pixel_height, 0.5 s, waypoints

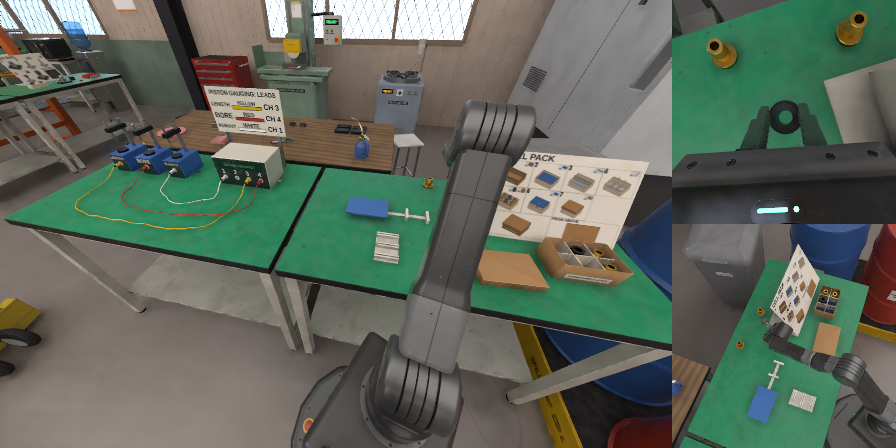R 483 495 751, 22 86 46, 90 -1 -43, 33. Base. Camera 602, 0 68 73, 100 0 0

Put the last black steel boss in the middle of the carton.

R471188161492485502467 B500500500
